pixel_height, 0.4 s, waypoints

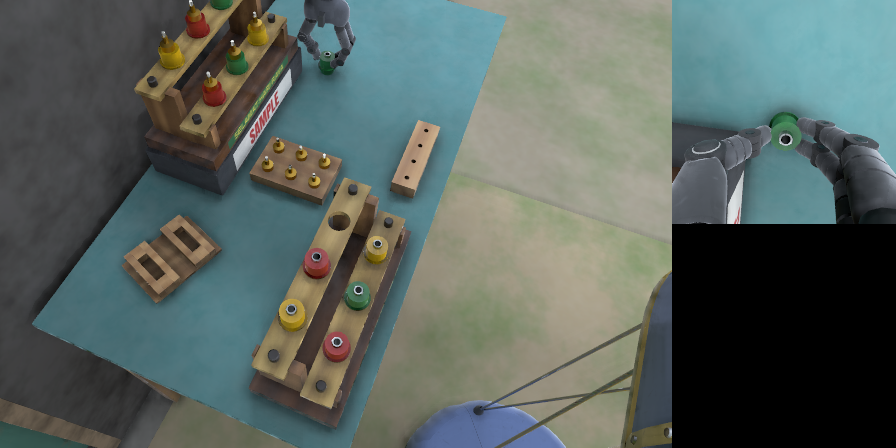R -8 891 1026, 0 100 -1, 96 0 -30, 29, tips 0 -26 175, 15 25 177, -15 25 177. Base. Camera 944, 2 86 50, 100 -2 0

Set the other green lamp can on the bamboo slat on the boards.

R326047080500499500484t500515496i500487497m500488497 B500500500
